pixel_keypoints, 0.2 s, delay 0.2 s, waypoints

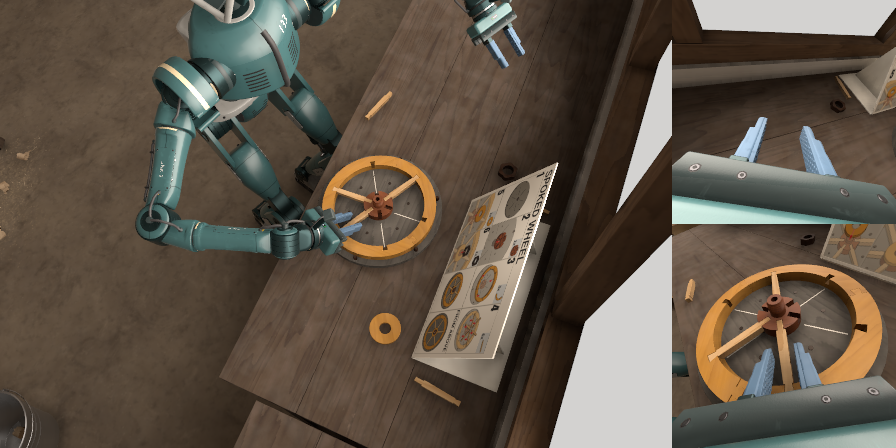R 38 -5 1385, 72 -22 66, 59 69 -42, 28. L 437 -415 1415, 57 80 19, -78 60 -18, 46. Base. Camera 2081, -12 -43 -90

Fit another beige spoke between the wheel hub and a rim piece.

R477510496509484496521504495 L648188500 B500500500
